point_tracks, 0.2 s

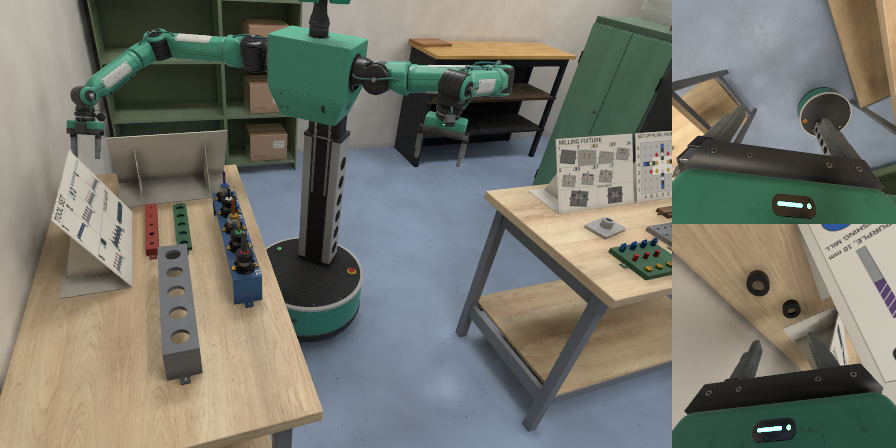R -907 -250 1629, -6 99 15, 100 5 7, 68. L 293 -192 1290, -9 82 56, -93 -27 25, 110. Base. Camera 960, 9 -83 -56
0: (84.4, 120.4, 1.611)
1: (72.9, 153.5, 1.626)
2: (97.8, 154.9, 1.632)
10: (446.2, 116.3, 1.223)
11: (414.8, 151.1, 1.306)
12: (459.4, 161.5, 1.274)
base: (0.000, 0.000, 0.000)

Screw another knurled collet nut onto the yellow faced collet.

0: (83.3, 136.6, 1.624)
1: (72.6, 170.0, 1.632)
2: (98.5, 170.0, 1.646)
10: (446.3, 116.4, 1.223)
11: (414.8, 151.2, 1.307)
12: (459.4, 161.6, 1.274)
